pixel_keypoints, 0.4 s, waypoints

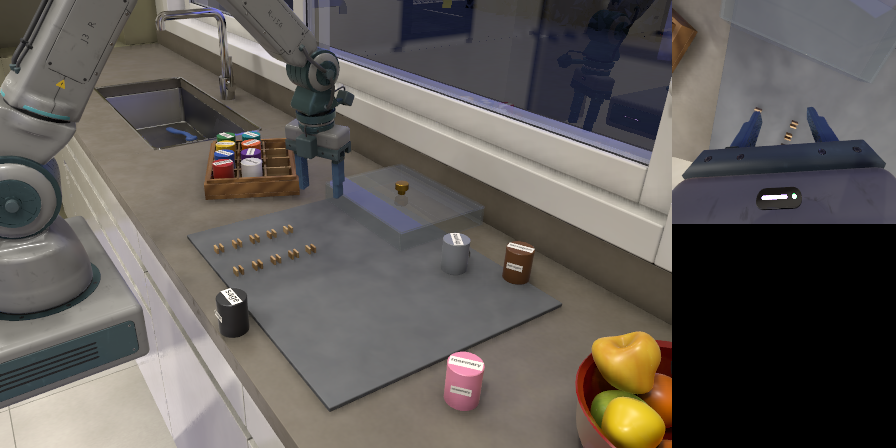R -28 -71 1107, 5 84 53, 85 25 -47, 65. Base. Camera 563, 0 -89 -46

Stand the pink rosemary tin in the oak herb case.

R519395379498485385542504381 B500500500
